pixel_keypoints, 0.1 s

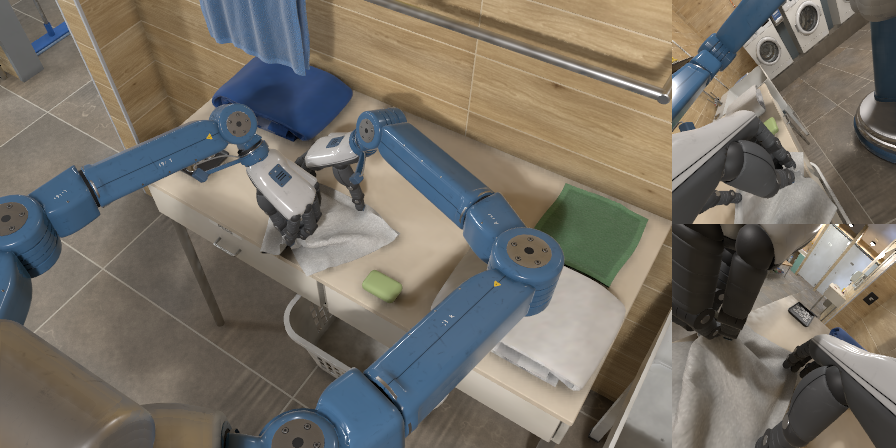R -12 -71 1522, 6 61 79, -89 -32 32, 129, tips 22 -10 176, 30 138 178, 6 143 178, -18 139 173, -39 134 152. L -99 23 1377, 7 62 79, -80 -43 41, 0, tips 20 -55 177, 31 -73 179, 5 -72 178, -18 -70 173, -39 -73 155. Camera 2051, -7 -62 -79

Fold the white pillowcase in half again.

R492403502522468503469441501t500505501i500496501m499499501r501496500l499502500 L446461500t505470488i497518492m501508496r500500500
